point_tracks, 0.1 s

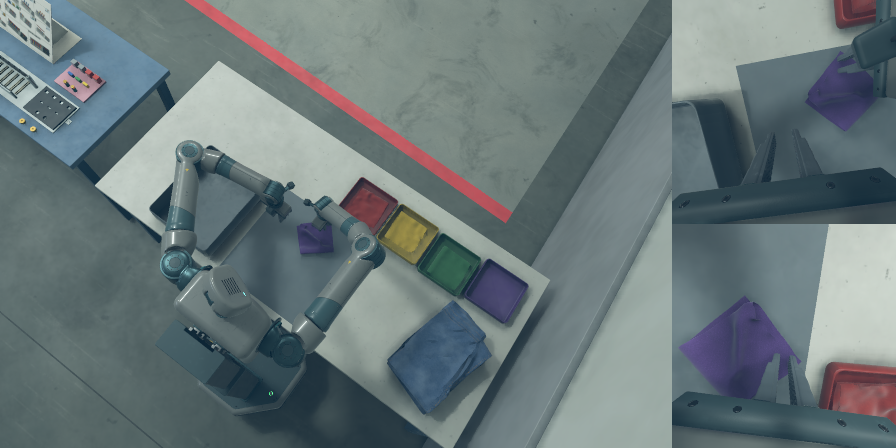R -46 7 2294, -1 29 96, 61 -76 24, 16. L -248 -32 2191, -5 34 94, 79 58 -17, 30. Base. Camera 2976, 5 -34 -94
0: (324.2, 216.3, 2.180)
1: (322.1, 227.5, 2.290)
2: (327.0, 221.5, 2.299)
10: (275.1, 204.9, 2.079)
11: (281.4, 219.0, 2.187)
12: (272.3, 212.2, 2.196)
base: (0.000, 0.000, 0.000)

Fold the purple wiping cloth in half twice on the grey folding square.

0: (323.8, 216.6, 2.180)
1: (321.8, 227.8, 2.291)
2: (326.7, 221.7, 2.299)
10: (275.2, 204.8, 2.078)
11: (281.5, 218.9, 2.186)
12: (272.3, 212.0, 2.195)
